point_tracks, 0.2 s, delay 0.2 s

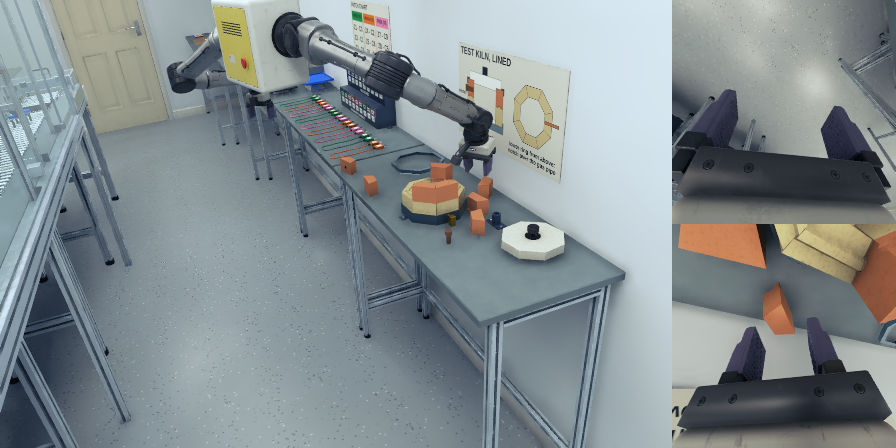R 433 -171 1623, 22 73 65, -79 -25 55, 49. L -337 -493 2413, 11 87 48, 88 14 -46, 94. Base. Camera 1636, -12 -87 -48
0: (475.2, 133.8, 1.546)
1: (488.0, 168.9, 1.604)
2: (466.8, 164.6, 1.642)
10: (255.8, 87.8, 2.356)
11: (271.1, 114.7, 2.387)
12: (250.5, 113.6, 2.439)
base: (0.000, 0.000, 0.000)

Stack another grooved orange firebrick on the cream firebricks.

0: (482.2, 139.6, 1.574)
1: (495.8, 171.3, 1.639)
2: (474.6, 169.2, 1.671)
